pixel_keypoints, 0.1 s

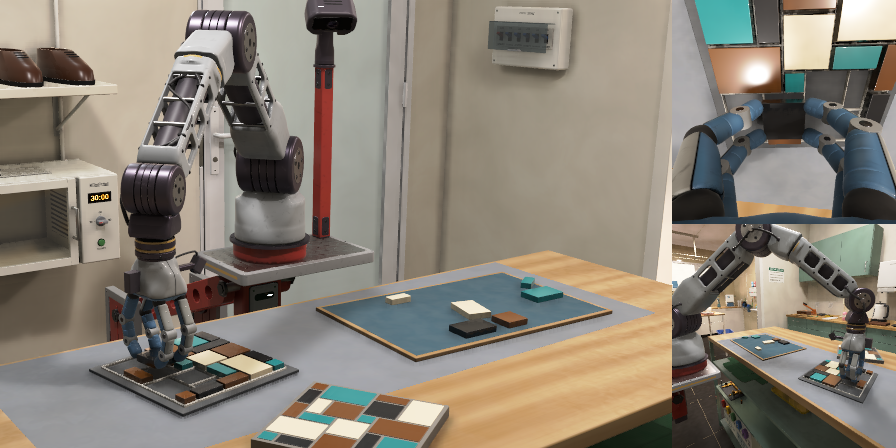R -271 193 1427, -2 97 23, 74 17 -65, 41, tips 18 -29 146, 18 28 146, -18 28 146, -18 -29 146. Camera 570, 2 -97 -23

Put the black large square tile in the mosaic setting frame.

R321581502314688498333699505t500510497i500484496m500484496r500516496
